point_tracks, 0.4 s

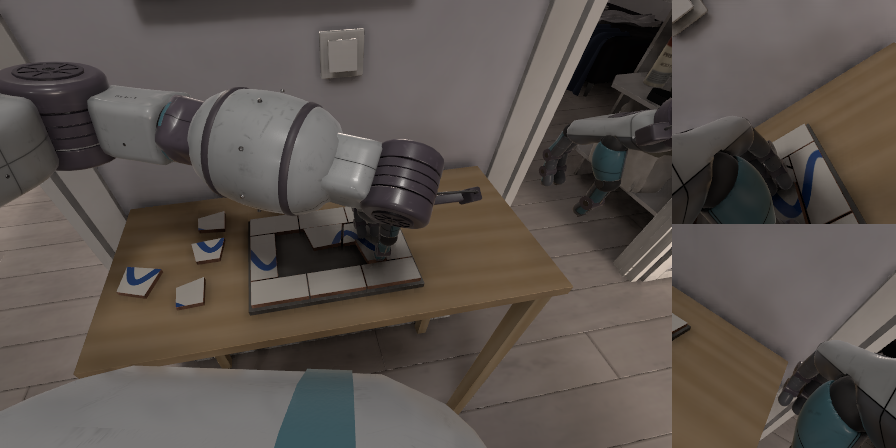R 390 -57 579, 2 70 72, -17 -71 69, 56, tips 21 20 153, 30 96 155, 6 96 155. L 72 29 637, 1 71 71, 24 68 -69, 37, tips 21 -29 153, 30 -84 154, 6 -88 154. Camera 525, -1 -70 -71
0: (605.5, 124.9, 0.493)
1: (581.4, 204.1, 0.553)
2: (552.6, 175.3, 0.605)
3: (0.021, 0.020, 0.153)
4: (0.030, 0.096, 0.155)
5: (0.006, 0.096, 0.155)
10: (378.8, 188.5, 0.552)
11: (379.0, 250.2, 0.618)
12: (369.1, 228.2, 0.657)
13: (0.021, -0.029, 0.153)
14: (0.030, -0.084, 0.154)
15: (0.006, -0.088, 0.154)

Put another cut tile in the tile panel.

0: (605.6, 124.6, 0.492)
1: (581.5, 204.0, 0.552)
2: (552.7, 175.0, 0.605)
3: (0.021, 0.019, 0.153)
10: (379.4, 188.0, 0.550)
11: (377.7, 246.5, 0.622)
12: (370.4, 230.0, 0.650)
13: (0.023, -0.038, 0.151)
14: (0.030, -0.079, 0.153)
15: (0.006, -0.084, 0.153)
